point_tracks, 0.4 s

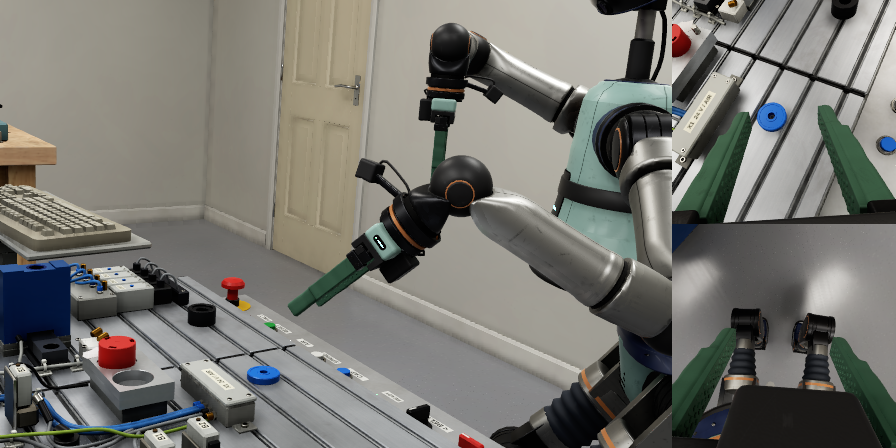R 175 -79 1355, -7 97 21, 17 -20 97, 80. L -29 91 939, -73 58 36, 39 -8 92, 56. Camera 390, 7 -97 -21
0: (443.0, 107.8, 1.329)
1: (434.5, 181.7, 1.306)
2: (437.1, 173.6, 1.403)
10: (386.1, 241.8, 0.896)
11: (323.7, 294.0, 0.974)
12: (297.0, 304.5, 0.904)

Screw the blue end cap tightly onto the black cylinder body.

10: (362.1, 267.8, 0.905)
11: (292.0, 315.5, 0.973)
12: (276.7, 336.1, 0.900)
